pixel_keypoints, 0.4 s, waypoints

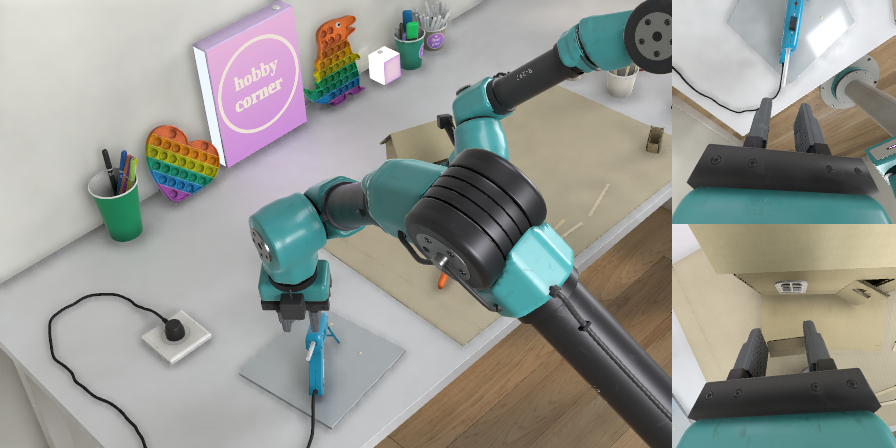R 204 -61 1890, -22 35 91, 86 -37 35, 45. L -50 136 1486, 9 66 75, 99 0 -11, 30. Camera 1278, -8 -76 -65

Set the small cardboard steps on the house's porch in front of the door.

R672410518639454521667440516 L455560500
